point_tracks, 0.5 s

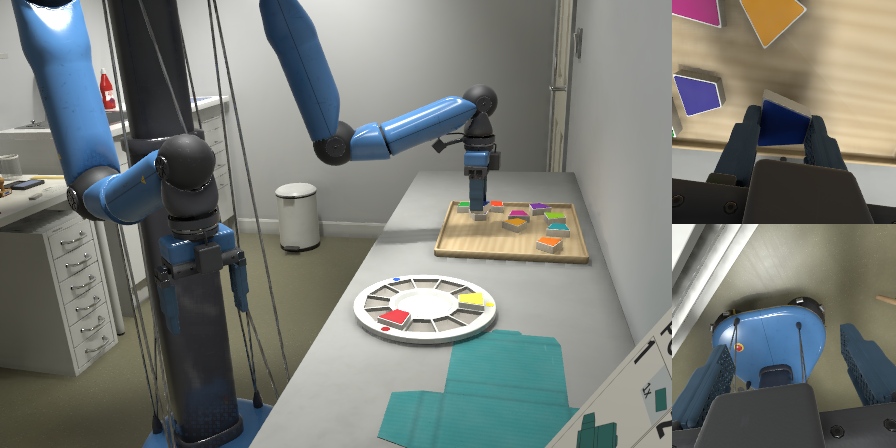R -187 129 855, 6 94 32, -83 23 -51, 94. L 321 -49 1325, 7 94 33, -36 33 -87, 40. Camera 474, -6 -94 -32
0: (195.6, 233.9, 0.816)
1: (242.6, 299.7, 0.884)
2: (168.8, 323.5, 0.826)
10: (477.8, 148.8, 1.286)
11: (475.1, 205.2, 1.298)
12: (479.0, 197.3, 1.351)

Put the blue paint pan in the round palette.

0: (195.3, 233.8, 0.816)
1: (242.4, 299.6, 0.884)
2: (168.6, 323.5, 0.826)
10: (460.3, 155.8, 1.211)
11: (460.3, 215.2, 1.224)
12: (459.7, 207.3, 1.274)
